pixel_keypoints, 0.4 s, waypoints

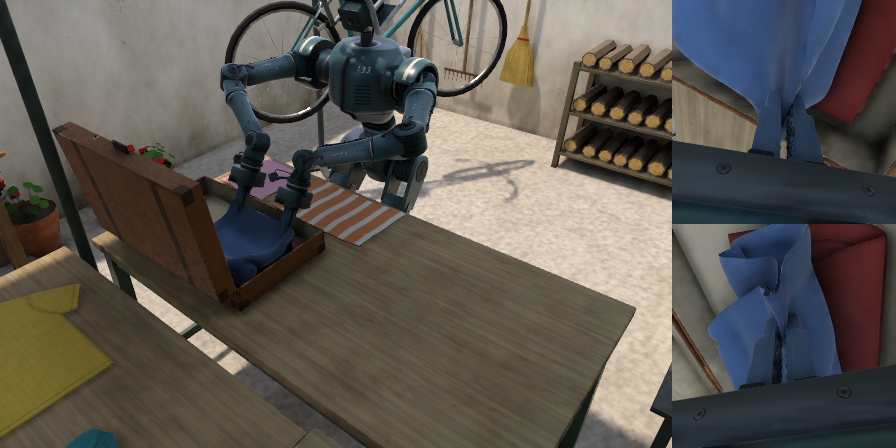R -299 -54 1695, -30 94 18, 58 2 82, 6. L -148 15 1592, -29 94 18, 58 2 82, 7. Base. Camera 1013, -2 -83 -56

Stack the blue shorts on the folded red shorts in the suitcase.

R420422515409476520412476515 L466452516458509516454509521 B500500500
